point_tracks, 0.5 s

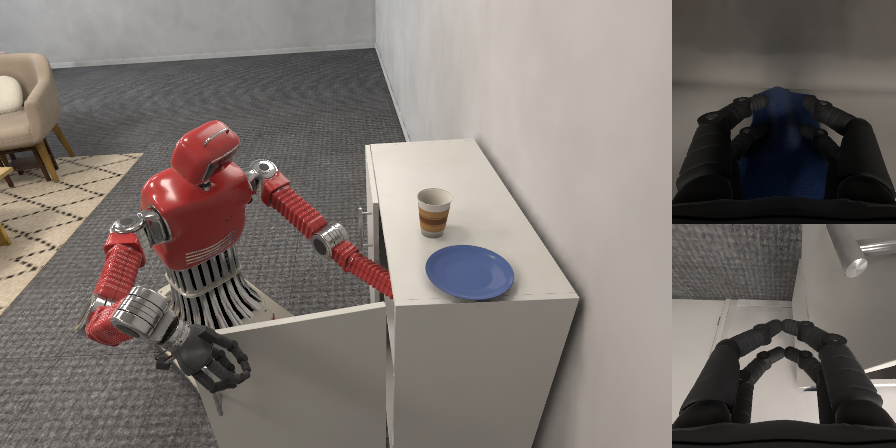R -196 303 886, 62 63 47, -8 -55 83, 0, tips 18 -8 146, 18 5 146, -18 7 146, -18 -6 146. L 436 283 1357, 94 29 20, 1 54 -84, 36, tips 18 27 147, 18 -25 146, -18 -26 146, -18 26 146. Camera 1494, -6 -83 -55
0: (190.6, 344.6, 0.829)
1: (236.5, 378.4, 0.878)
2: (237.5, 370.1, 0.894)
3: (0.018, -0.008, 0.146)
4: (0.018, 0.005, 0.146)
5: (-0.018, 0.007, 0.146)
6: (-0.018, -0.006, 0.146)
10: (442.3, 305.2, 1.334)
11: (479.6, 321.9, 1.334)
12: (474.6, 308.8, 1.381)
13: (0.018, 0.027, 0.147)
14: (0.018, -0.025, 0.146)
15: (-0.018, -0.026, 0.146)
16: (-0.018, 0.026, 0.146)

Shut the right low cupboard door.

0: (190.6, 344.5, 0.829)
1: (236.5, 378.4, 0.878)
2: (237.5, 370.1, 0.894)
3: (0.018, -0.006, 0.144)
4: (0.018, 0.001, 0.145)
5: (-0.018, 0.003, 0.144)
6: (-0.018, -0.003, 0.144)
10: (442.5, 302.5, 1.328)
11: (480.6, 321.0, 1.322)
12: (474.2, 304.7, 1.381)
13: (0.018, 0.033, 0.146)
14: (0.018, -0.033, 0.146)
15: (-0.018, -0.033, 0.147)
16: (-0.018, 0.033, 0.146)
